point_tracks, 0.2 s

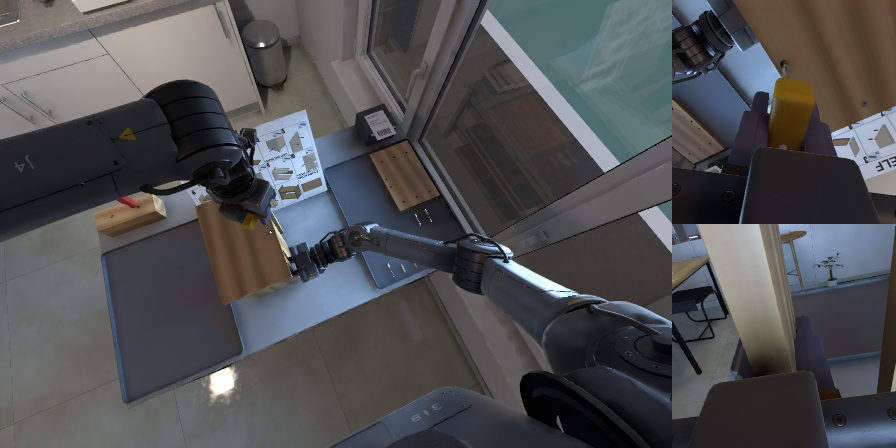R -175 139 768, -92 37 -12, -39 -87 30, 20. L -156 -20 571, 0 33 94, -95 -30 10, 26. Base. Camera 962, 0 -33 -94
0: (311.4, 258.1, 0.783)
1: (271.8, 282.3, 0.762)
2: (267.0, 268.3, 0.774)
10: (236.7, 185.5, 0.457)
11: (245.7, 209.5, 0.573)
12: (266.9, 216.3, 0.568)
base: (0.000, 0.000, 0.000)

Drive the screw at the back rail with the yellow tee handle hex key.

0: (311.6, 258.4, 0.783)
1: (270.8, 279.2, 0.765)
2: (268.3, 272.1, 0.771)
10: (236.2, 185.5, 0.458)
11: (250.8, 213.5, 0.570)
12: (260.9, 212.3, 0.571)
